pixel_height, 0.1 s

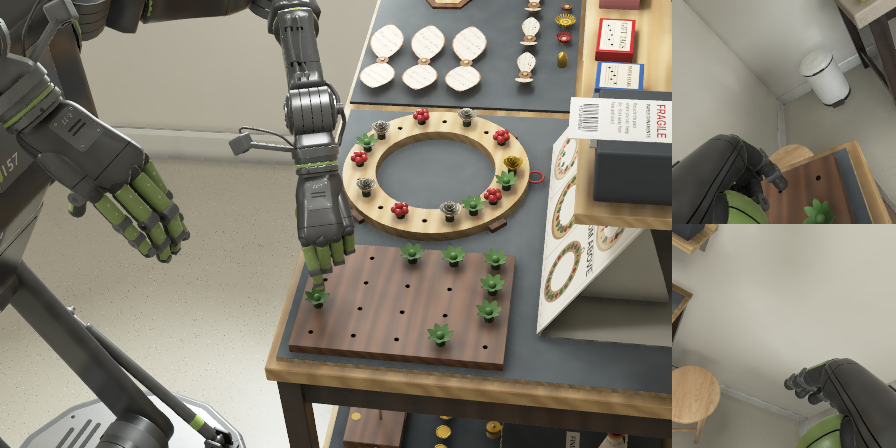R -273 718 802, 0 100 0, 90 0 -43, 96, tips 15 -12 123, 21 106 124, 4 106 125, -13 107 122, -28 104 102. L -130 1120 1121, 0 100 -5, -8 5 100, 31, tips 15 -16 125, 15 -78 125, 6 -44 74, -10 -40 66, -22 -40 59. Base. Camera 1217, -6 68 73, 100 9 0

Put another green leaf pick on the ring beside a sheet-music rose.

R125219499 L313271097500502500501t500500500i500500499m500500499r500499500l500500500 B500500500
